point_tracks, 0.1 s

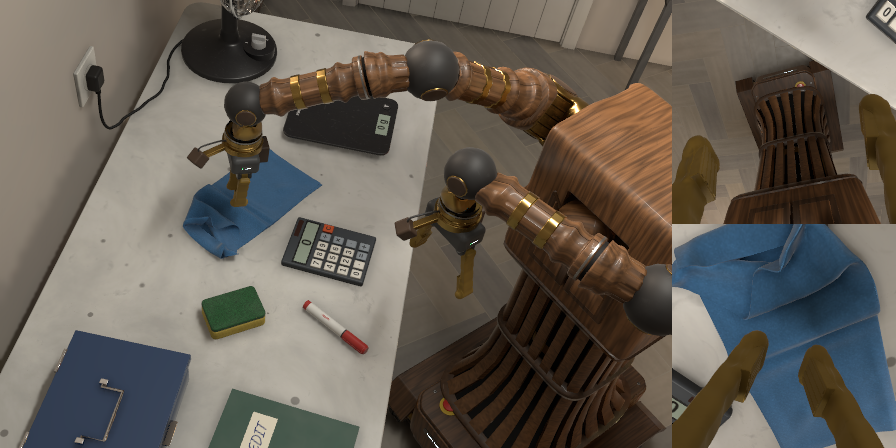R -178 -59 1529, -16 64 75, -24 -76 60, 25. L 165 63 1330, -10 63 77, -56 -67 48, 100. Camera 1965, 10 -63 -77
0: (241.4, 142.6, 1.439)
1: (238.6, 199.3, 1.516)
2: (234.4, 180.9, 1.543)
10: (455.9, 214.0, 1.238)
11: (416.9, 237.3, 1.359)
12: (464.6, 290.3, 1.301)

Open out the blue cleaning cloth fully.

0: (222.8, 152.3, 1.427)
1: (218.5, 209.3, 1.502)
2: (214.4, 190.7, 1.529)
10: (455.8, 214.0, 1.238)
11: (416.9, 237.3, 1.359)
12: (464.6, 290.3, 1.301)
